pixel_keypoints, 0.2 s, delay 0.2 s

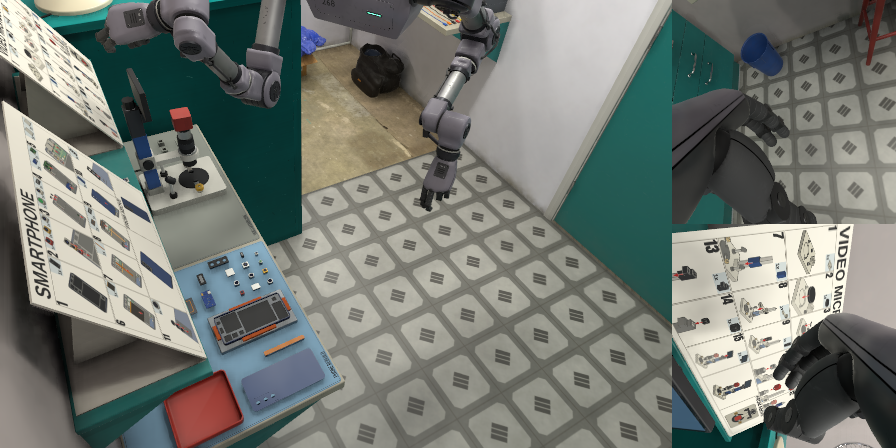R -484 -404 1076, -54 -1 84, -82 24 -52, 27, tips 15 26 124, 22 67 125, 5 68 125, -11 40 66, -27 38 59. L 290 -90 1409, 19 46 87, 50 -81 31, 79, tips 15 0 124, 25 -93 125, 5 -94 126, -11 -40 66, -27 -38 59. Base. Camera 1857, 5 -68 -73

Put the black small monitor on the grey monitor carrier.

R295177495294206494269202486t500500500i500500500m500499500r500500500l500500500 L596420500604432501588475499t500500500i500499500m500500500r500499499l500500500 B500500500
